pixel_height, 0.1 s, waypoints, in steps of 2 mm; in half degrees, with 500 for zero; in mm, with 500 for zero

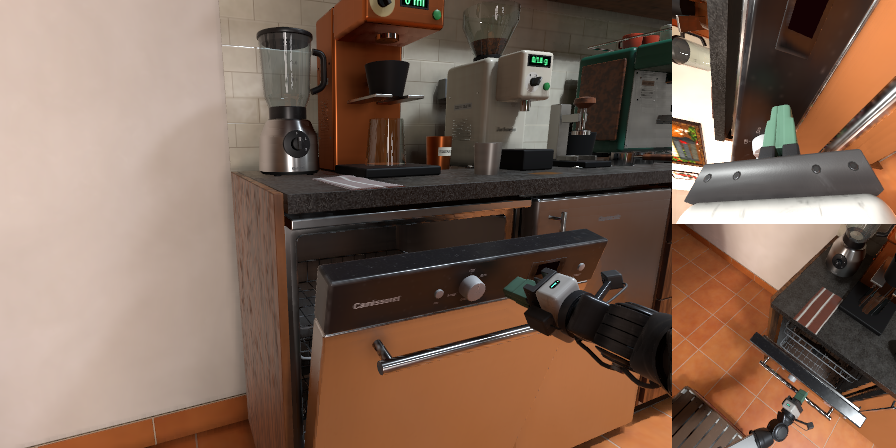R 307 250 615, -38 1 92, 47 86 18, 0. Camera 988, 0 21 98, 100 1 0

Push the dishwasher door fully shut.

R515288369500500500500
